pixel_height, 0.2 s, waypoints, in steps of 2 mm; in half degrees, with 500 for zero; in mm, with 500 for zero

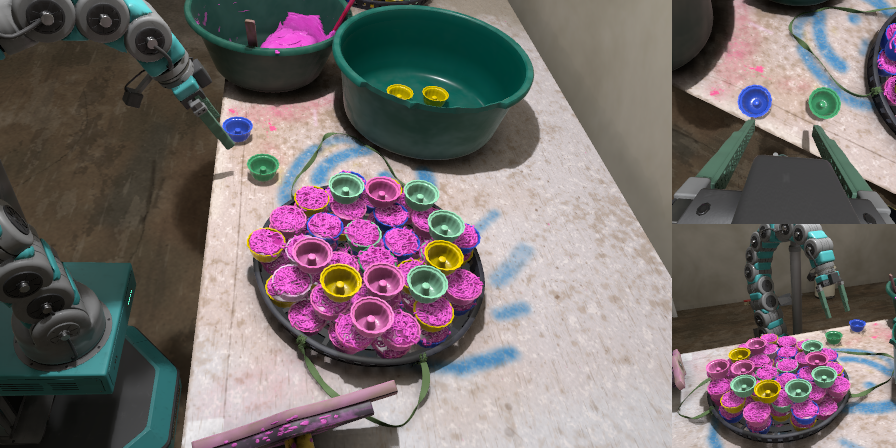R -150 653 849, 43 88 19, 42 -1 -91, 80. Camera 1475, 7 72 69, 100 -10 0

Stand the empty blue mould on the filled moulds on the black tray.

R224114410501496500500
